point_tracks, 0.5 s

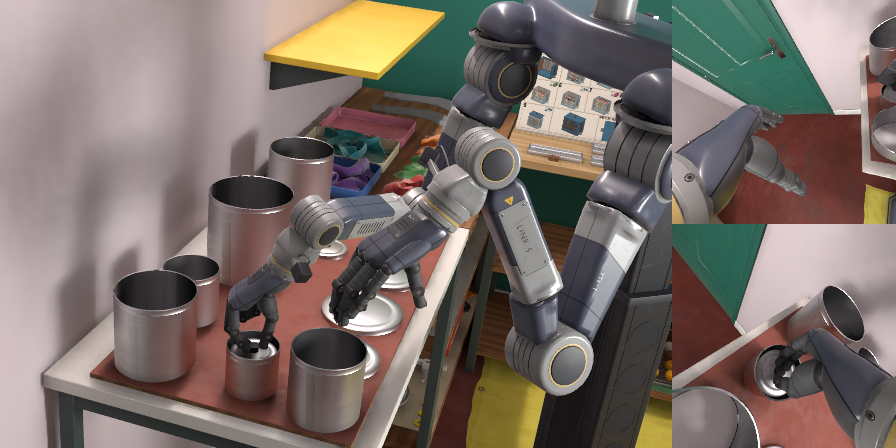R -137 199 1475, 3 92 40, -100 5 -4, 12, tips 15 33 125, 24 61 125, 6 60 125, -10 43 55, -22 42 50. L 57 105 1150, -9 90 42, 94 -6 34, 96, tips 15 12 123, 21 -106 124, 4 -106 125, -13 -107 122, -28 -104 102. Base. Camera 910, 9 -90 -42
0: (248.3, 277.6, 1.427)
1: (263.2, 340.8, 1.476)
2: (244.0, 341.9, 1.475)
3: (0.015, 0.033, 0.125)
4: (0.024, 0.061, 0.125)
5: (0.006, 0.060, 0.125)
6: (-0.010, 0.043, 0.055)
7: (-0.022, 0.042, 0.050)
10: (389.3, 220.4, 1.100)
11: (418.7, 299.2, 1.170)
12: (336.9, 307.4, 1.131)
13: (0.015, 0.012, 0.123)
14: (0.021, -0.106, 0.124)
15: (0.004, -0.106, 0.125)
16: (-0.013, -0.107, 0.122)
17: (-0.028, -0.104, 0.102)
base: (0.000, 0.000, 0.000)

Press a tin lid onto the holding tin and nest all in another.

0: (248.7, 271.6, 1.423)
1: (267.8, 335.0, 1.471)
2: (240.2, 336.6, 1.470)
3: (0.015, 0.026, 0.125)
4: (0.023, 0.068, 0.125)
5: (0.006, 0.068, 0.125)
6: (-0.010, 0.041, 0.061)
7: (-0.022, 0.040, 0.055)
10: (389.3, 220.2, 1.100)
11: (418.6, 299.0, 1.170)
12: (336.8, 307.3, 1.131)
